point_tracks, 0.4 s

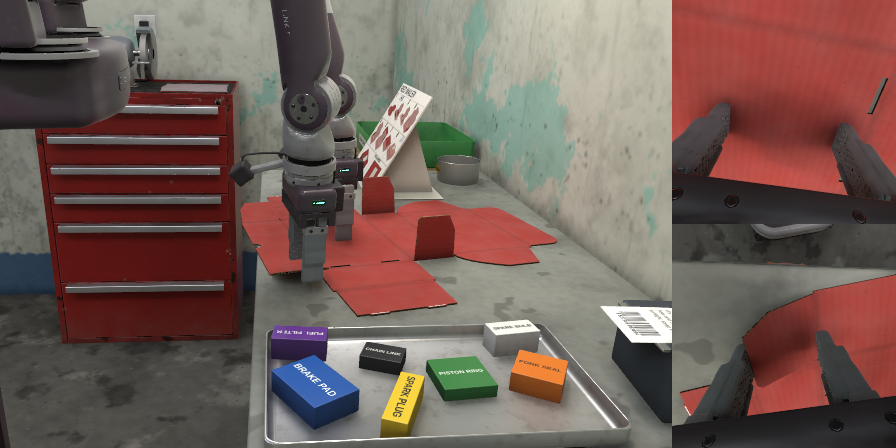R -43 52 856, -5 91 41, -32 -40 86, 57. L -3 -1 1074, -2 95 32, -30 -31 90, 93. Base. Camera 358, 3 -95 -32
0: (307.6, 179.6, 0.807)
1: (312.4, 273.4, 0.823)
2: (297.2, 248.3, 0.889)
10: (334.6, 155.4, 1.035)
11: (324.0, 212.9, 1.125)
12: (343.3, 233.3, 1.023)
base: (0.000, 0.000, 0.000)

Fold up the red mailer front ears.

0: (305.9, 166.7, 0.814)
1: (310.2, 259.7, 0.831)
2: (295.3, 235.9, 0.895)
10: (334.0, 159.4, 1.037)
11: (323.7, 216.4, 1.127)
12: (343.0, 237.3, 1.024)
